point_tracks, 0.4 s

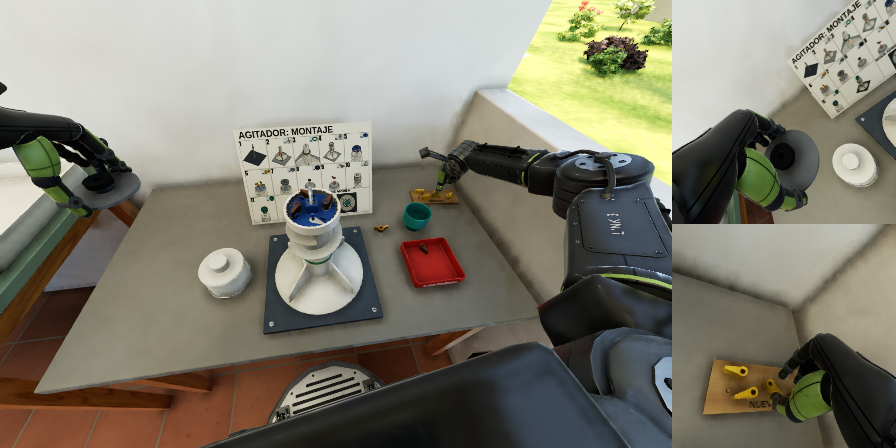R 371 -132 810, 0 64 77, 42 -70 58, 10, tips 15 29 124, 15 64 126, 7 44 74, -10 40 66, -22 39 60. L -352 -55 336, 0 64 77, 8 76 -64, 80, tips 15 -2 124, 21 -98 126, 4 -97 125, -12 -94 121, -28 -95 107. Camera 583, 0 -64 -77
0: (450.8, 157.7, 0.718)
1: (437.0, 189.0, 0.801)
2: (438.2, 184.0, 0.819)
3: (0.015, 0.029, 0.124)
4: (0.015, 0.064, 0.126)
5: (0.007, 0.044, 0.074)
6: (-0.010, 0.040, 0.066)
7: (-0.022, 0.039, 0.060)
10: (11.0, 102.1, 0.244)
11: (78.1, 211.0, 0.304)
12: (118.1, 166.6, 0.368)
13: (0.015, -0.002, 0.124)
14: (0.021, -0.098, 0.126)
15: (0.004, -0.097, 0.125)
16: (-0.012, -0.094, 0.121)
17: (-0.028, -0.095, 0.107)

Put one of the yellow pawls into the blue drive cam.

0: (450.7, 161.2, 0.731)
1: (436.4, 191.4, 0.814)
2: (439.0, 186.9, 0.830)
5: (0.006, 0.044, 0.074)
10: (11.1, 102.1, 0.244)
11: (81.8, 206.9, 0.309)
12: (115.7, 169.3, 0.364)
13: (0.016, -0.025, 0.123)
14: (0.020, -0.092, 0.127)
15: (0.006, -0.086, 0.125)
16: (-0.012, -0.093, 0.122)
17: (-0.028, -0.096, 0.107)
